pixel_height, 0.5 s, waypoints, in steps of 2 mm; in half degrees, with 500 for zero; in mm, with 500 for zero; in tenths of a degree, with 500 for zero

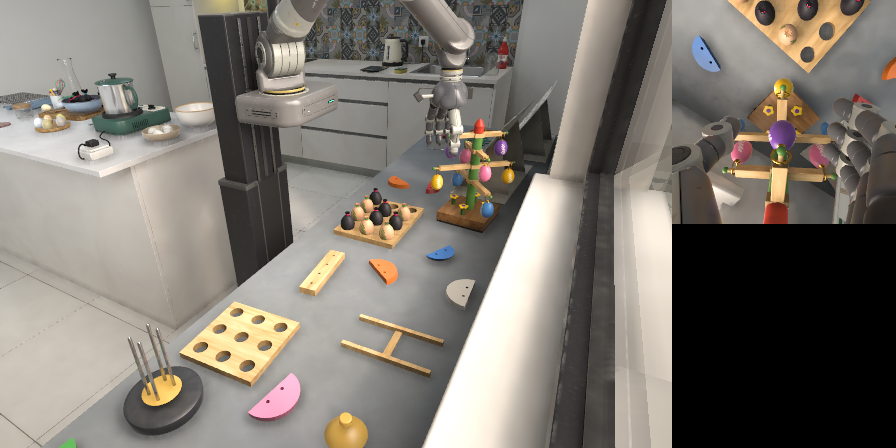R 309 393 1207, 1 100 -2, -10 2 99, 101, tips 0 -62 177, 30 62 179, 0 62 179, -30 62 179. Base. Camera 1451, -2 48 88, 100 3 0

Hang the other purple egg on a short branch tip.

R427123558500500500551t500470500i500528499m500527500r500528499 B500500500
